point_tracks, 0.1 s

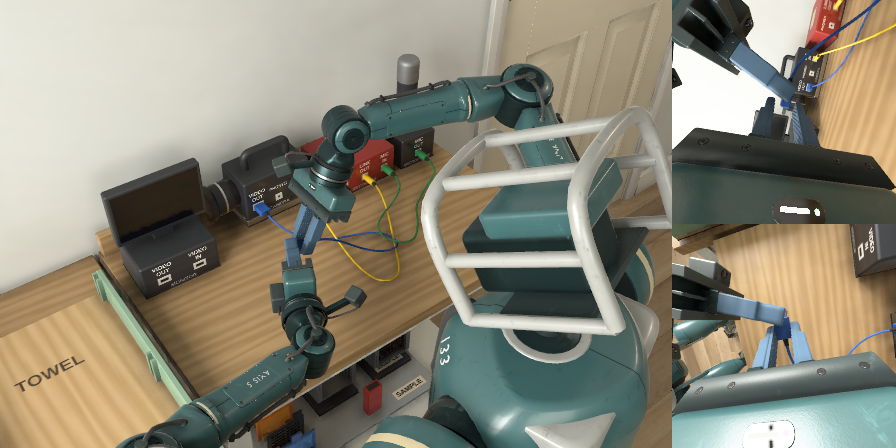R -54 31 1236, -33 84 42, -57 -54 62, 20. L -73 48 1226, -18 -65 74, 1 75 66, 26. Base. Camera 988, -1 -75 -66
0: (325.7, 178.5, 1.185)
1: (308.7, 248.2, 1.224)
2: (295.6, 234.9, 1.249)
10: (301.2, 305.7, 1.137)
11: (291.5, 262.2, 1.241)
12: (290.1, 242.0, 1.211)
base: (0.000, 0.000, 0.000)

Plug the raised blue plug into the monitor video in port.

0: (325.7, 178.5, 1.185)
1: (305.4, 244.8, 1.230)
2: (298.8, 238.0, 1.243)
10: (302.3, 309.0, 1.132)
11: (292.6, 266.0, 1.237)
12: (291.0, 244.0, 1.205)
